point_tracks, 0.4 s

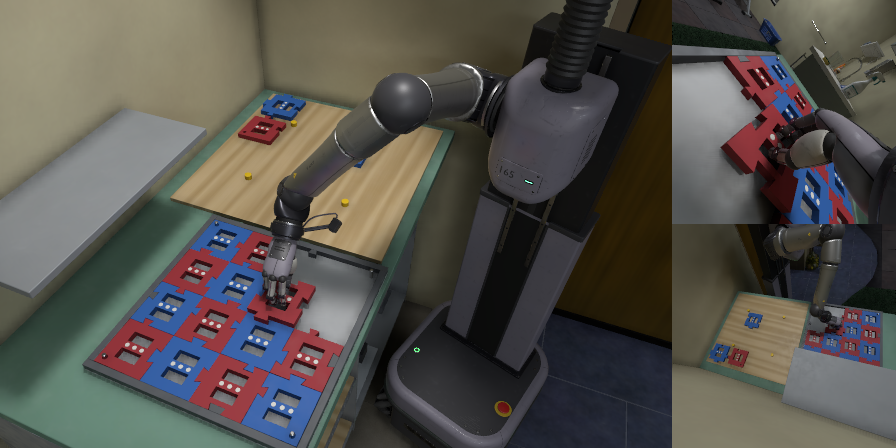R -103 138 1021, -4 80 59, -31 55 -77, 11, tips 13 32 105, 19 56 107, 3 55 106, -8 34 54. Base. Camera 1655, 0 -73 -69
0: (281.5, 245.8, 0.950)
1: (285.5, 288.4, 1.033)
2: (279.3, 298.9, 1.009)
3: (0.013, 0.032, 0.105)
4: (0.019, 0.056, 0.107)
5: (0.003, 0.055, 0.106)
6: (-0.008, 0.034, 0.054)
base: (0.000, 0.000, 0.000)

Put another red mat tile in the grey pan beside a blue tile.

0: (281.5, 246.4, 0.952)
1: (284.5, 290.6, 1.031)
2: (280.6, 297.4, 1.016)
3: (0.014, 0.045, 0.100)
4: (0.019, 0.049, 0.105)
5: (0.003, 0.049, 0.104)
6: (-0.008, 0.034, 0.053)
